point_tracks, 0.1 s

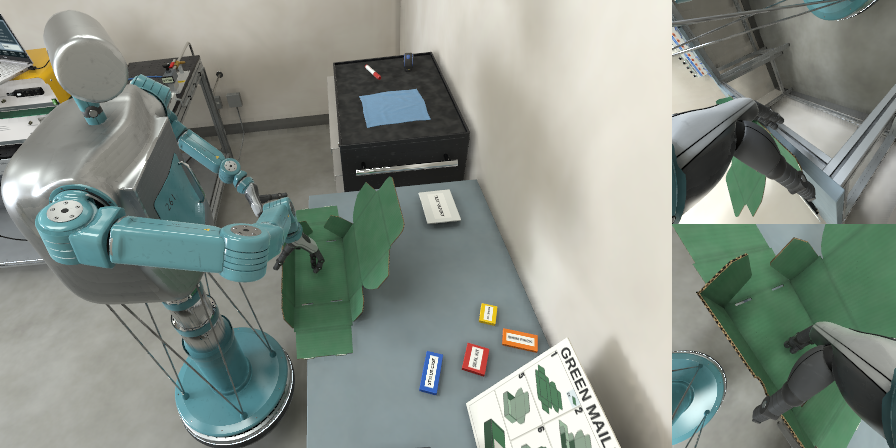R -114 123 1231, -31 80 52, 89 5 46, 96, tips 16 -12 123, 21 106 124, 4 106 125. L -182 -47 1467, 94 16 30, 1 -91 42, 96, tips 15 13 123, 21 -106 124, 4 -107 125. Base. Camera 988, -9 -71 -70
0: (307.1, 233.2, 1.169)
1: (276.3, 265.7, 1.204)
2: (313.8, 265.9, 1.258)
3: (0.016, -0.012, 0.123)
4: (0.021, 0.106, 0.124)
5: (0.004, 0.106, 0.125)
10: (247.0, 203.3, 1.431)
11: (283.1, 194.3, 1.492)
12: (280.9, 224.5, 1.443)
13: (0.015, 0.013, 0.123)
14: (0.021, -0.106, 0.124)
15: (0.004, -0.107, 0.125)
base: (0.000, 0.000, 0.000)

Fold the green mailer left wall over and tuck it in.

0: (308.5, 236.7, 1.179)
1: (278.0, 268.8, 1.216)
2: (315.2, 268.8, 1.268)
10: (247.1, 203.1, 1.431)
11: (283.2, 194.2, 1.492)
12: (281.0, 224.4, 1.443)
